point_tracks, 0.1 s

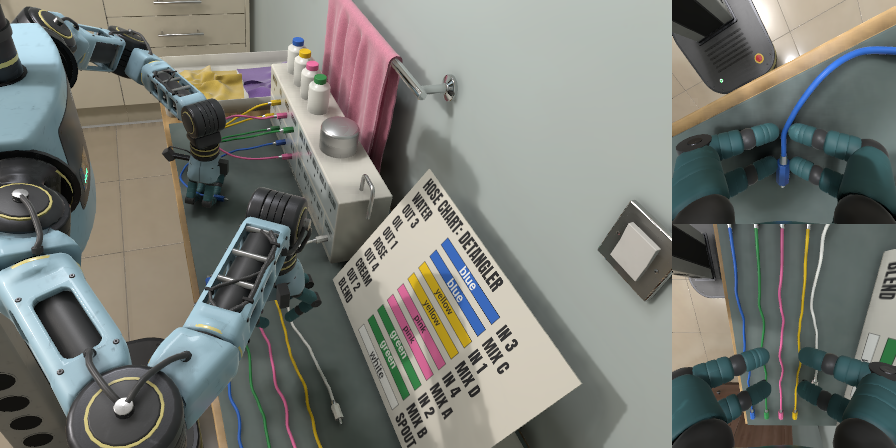R -99 148 816, -10 71 69, 94 -17 31, 24, tips 19 -20 109, 19 20 109, -19 20 109, -19 -20 109. L -295 -55 1168, -14 70 69, 14 -68 72, 7, tips 19 11 109, 19 -12 109, -19 -14 110, -19 13 109. Base. Camera 1590, 10 -71 -69
0: (274.3, 266.3, 0.733)
1: (259.2, 318.5, 0.809)
2: (286.1, 312.3, 0.823)
3: (0.019, -0.020, 0.109)
4: (0.019, 0.020, 0.109)
5: (-0.019, 0.020, 0.109)
6: (-0.019, -0.020, 0.109)
10: (204.3, 157.5, 1.085)
11: (208.1, 195.3, 1.178)
12: (204.3, 203.1, 1.158)
13: (0.019, 0.011, 0.109)
14: (0.019, -0.012, 0.109)
15: (-0.019, -0.014, 0.110)
16: (-0.019, 0.013, 0.109)
base: (0.000, 0.000, 0.000)

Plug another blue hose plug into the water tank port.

0: (274.4, 266.2, 0.733)
1: (259.3, 318.4, 0.810)
2: (286.1, 312.2, 0.823)
4: (0.019, 0.021, 0.109)
5: (-0.019, 0.021, 0.109)
6: (-0.019, -0.021, 0.109)
10: (204.5, 157.7, 1.086)
11: (207.6, 196.5, 1.176)
12: (204.8, 202.1, 1.162)
13: (0.019, 0.007, 0.109)
14: (0.019, -0.007, 0.109)
15: (-0.019, -0.014, 0.109)
16: (-0.019, 0.014, 0.109)
